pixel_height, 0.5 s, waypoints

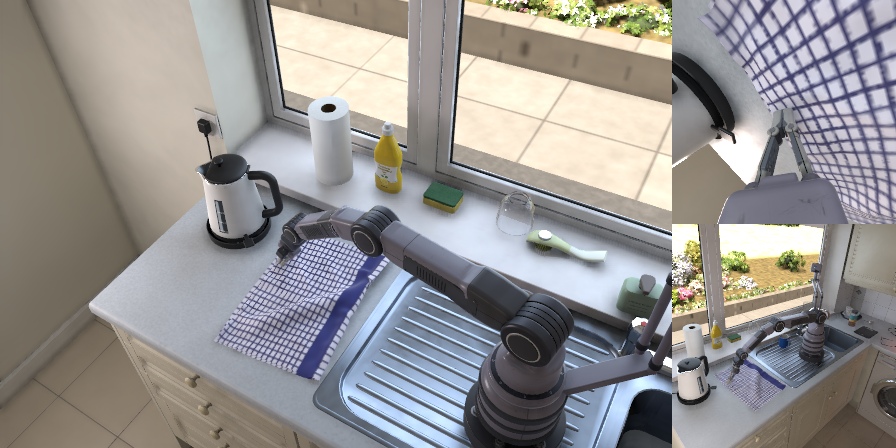R -230 1252 1099, -33 90 30, 66 44 -60, 0. Camera 1272, -5 71 70, 100 7 0

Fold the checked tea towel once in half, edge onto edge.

R277252029
